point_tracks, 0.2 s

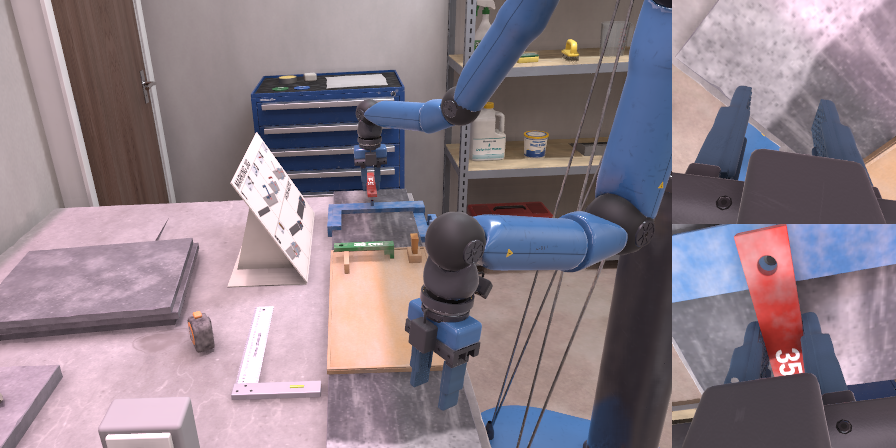R 106 -115 1732, 5 91 40, -100 5 3, 27. L 138 230 806, -6 93 36, -55 -33 76, 48. Base. Camera 689, -5 -91 -41
0: (369.0, 146.4, 1.684)
1: (378.0, 184.5, 1.732)
2: (362.3, 185.2, 1.733)
10: (443.7, 311.6, 0.762)
11: (416.9, 373.5, 0.831)
12: (449.9, 400.0, 0.780)
base: (0.000, 0.000, 0.000)

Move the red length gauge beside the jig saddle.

0: (368.9, 148.9, 1.690)
1: (373.1, 187.0, 1.738)
2: (366.5, 187.2, 1.739)
10: (444.0, 312.1, 0.762)
11: (417.1, 374.0, 0.831)
12: (450.2, 400.5, 0.779)
